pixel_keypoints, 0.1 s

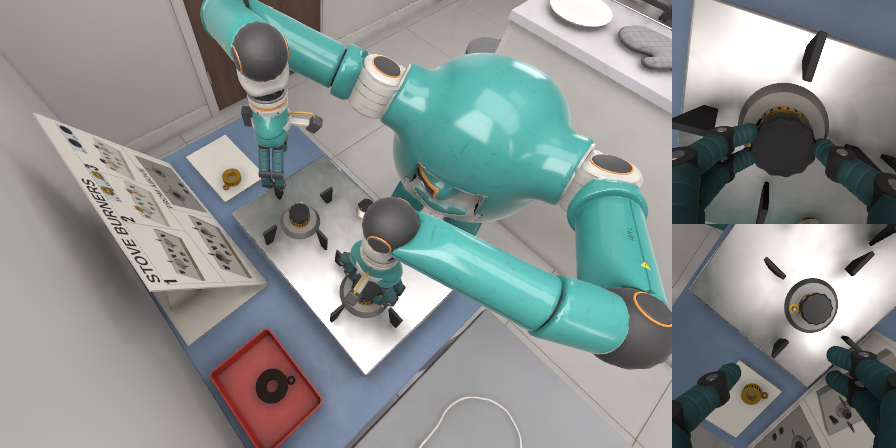R -109 -116 666, -4 48 88, -7 87 -48, 72, tips 0 -45 145, 12 43 146, -12 44 147. L 59 114 650, -5 48 87, -81 -53 25, 45, tips 0 33 145, 12 -29 146, -12 -30 146. Base. Camera 721, 4 -48 -88

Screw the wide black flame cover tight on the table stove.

R435339500446380502439440498t500500500i500500500m500500500 L541550500525570504537605496t500476493i500516496m500517496 B500500500
